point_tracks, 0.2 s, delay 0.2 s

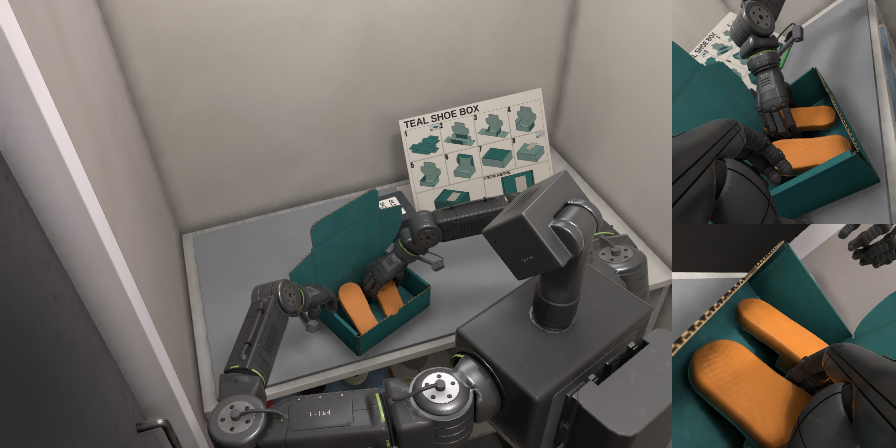R 121 164 1533, -3 62 79, -88 36 -32, 50, tips 13 9 104, 17 72 106, 4 72 105, -11 72 102, -24 73 92. L -26 205 1357, 14 68 72, -58 64 -50, 39, tips 12 -13 104, 17 -66 105, 3 -65 105, -10 -66 102, -23 -68 92. Base. Camera 1203, -9 -74 -67
0: (388.9, 261.8, 1.438)
1: (396.1, 283.8, 1.544)
2: (371.7, 295.1, 1.521)
3: (0.013, 0.009, 0.104)
4: (0.017, 0.072, 0.106)
5: (0.004, 0.072, 0.105)
6: (-0.011, 0.072, 0.102)
7: (-0.024, 0.073, 0.092)
10: (314.1, 283.3, 1.271)
11: (314.9, 326.9, 1.342)
12: (331.1, 307.4, 1.371)
13: (0.012, -0.013, 0.104)
14: (0.017, -0.066, 0.105)
15: (0.003, -0.065, 0.105)
16: (-0.010, -0.066, 0.102)
17: (-0.023, -0.068, 0.092)
base: (0.000, 0.000, 0.000)

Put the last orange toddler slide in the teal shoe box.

0: (388.7, 262.1, 1.439)
1: (396.4, 283.8, 1.545)
2: (371.1, 295.5, 1.522)
3: (0.013, 0.008, 0.104)
4: (0.018, 0.073, 0.105)
5: (0.004, 0.073, 0.105)
6: (-0.011, 0.074, 0.102)
7: (-0.023, 0.072, 0.092)
10: (314.1, 283.3, 1.270)
11: (315.0, 326.8, 1.342)
12: (331.1, 307.4, 1.371)
13: (0.012, -0.014, 0.104)
14: (0.017, -0.065, 0.105)
16: (-0.010, -0.066, 0.101)
17: (-0.023, -0.067, 0.092)
